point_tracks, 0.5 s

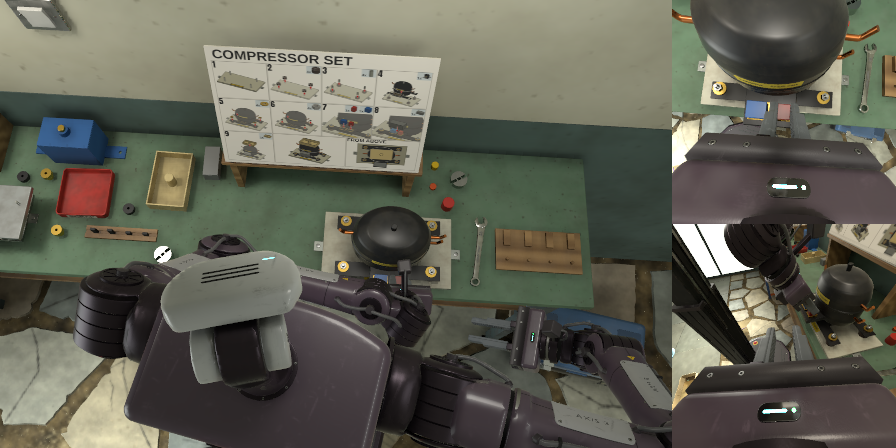R 273 206 1143, -89 -9 45, 25 -92 31, 24. L 136 123 1268, 3 -28 96, 100 5 -1, 17. Base. Camera 1339, 0 -32 -95
0: (540.7, 340.8, 1.088)
1: (473.9, 340.5, 1.136)
2: (478.0, 318.5, 1.150)
10: (402.7, 303.1, 1.153)
11: (406.7, 280.8, 1.268)
12: (389.7, 279.9, 1.269)
base: (0.000, 0.000, 0.000)

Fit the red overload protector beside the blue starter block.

0: (540.6, 340.8, 1.088)
1: (473.8, 340.5, 1.136)
2: (477.9, 318.5, 1.150)
10: (401.4, 304.2, 1.162)
11: (403.7, 281.9, 1.277)
12: (390.8, 281.2, 1.278)
